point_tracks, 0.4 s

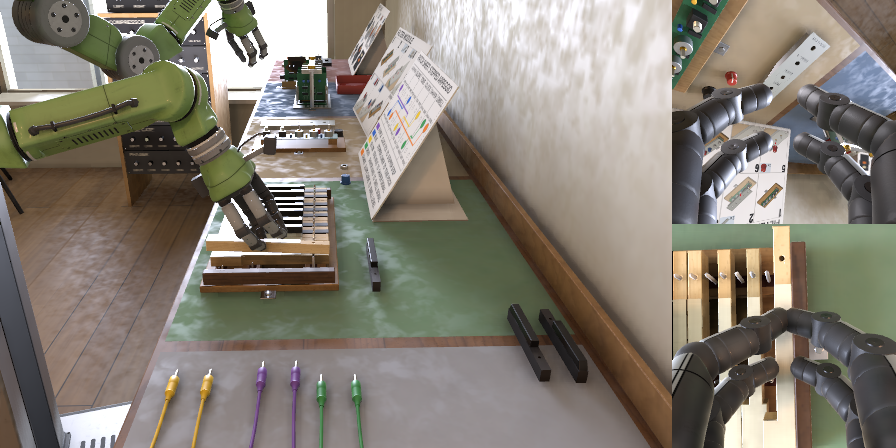R -102 16 916, 50 79 37, 2 42 -91, 0, tips 19 -3 145, 18 7 146, -18 11 146, -18 -11 146. L -218 -435 1537, 19 57 80, -66 -53 53, 15, tips 19 16 146, 18 -16 146, -18 -16 146, -18 15 146. Base. Camera 486, 0 -91 -42
0: (225.3, 170.0, 0.871)
1: (269.6, 230.8, 0.925)
2: (268.6, 236.4, 0.907)
3: (0.019, -0.003, 0.145)
4: (0.018, 0.007, 0.146)
5: (-0.018, 0.011, 0.146)
6: (-0.018, -0.011, 0.146)
10: (236.1, 16.1, 1.440)
11: (247.0, 52.7, 1.546)
12: (255.0, 57.9, 1.527)
13: (0.019, 0.016, 0.146)
14: (0.018, -0.016, 0.146)
15: (-0.018, -0.016, 0.146)
16: (-0.018, 0.015, 0.146)
base: (0.000, 0.000, 0.000)

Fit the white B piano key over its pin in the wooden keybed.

0: (225.2, 176.7, 0.874)
1: (269.4, 236.8, 0.928)
2: (268.4, 242.5, 0.910)
3: (0.019, 0.025, 0.126)
4: (0.018, -0.033, 0.115)
5: (-0.018, -0.030, 0.117)
6: (-0.018, 0.031, 0.117)
10: (236.0, 16.0, 1.440)
11: (246.9, 52.7, 1.546)
12: (254.9, 57.8, 1.527)
13: (0.019, 0.015, 0.146)
14: (0.018, -0.015, 0.146)
15: (-0.018, -0.015, 0.147)
